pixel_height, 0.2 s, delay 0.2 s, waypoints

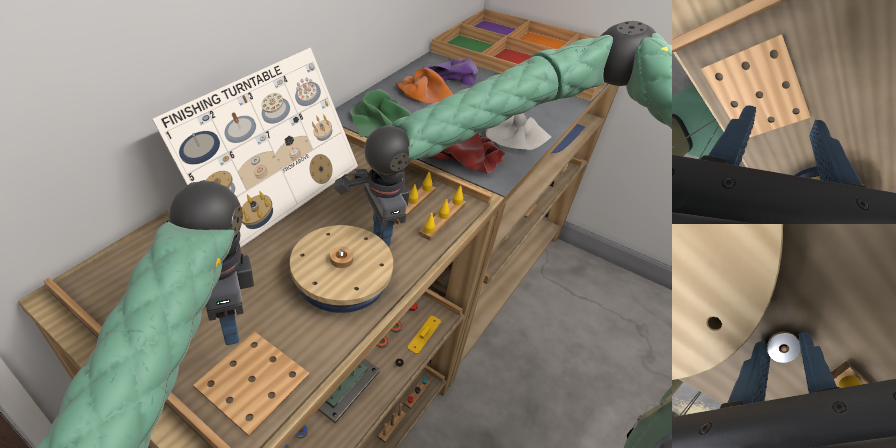R 96 730 780, 0 100 0, -28 0 96, 31. L -163 628 481, -1 100 -1, -28 0 96, 55. Camera 761, 0 67 74, 100 0 0

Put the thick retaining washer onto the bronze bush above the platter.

R380224063500500500470 L227319134500500499499
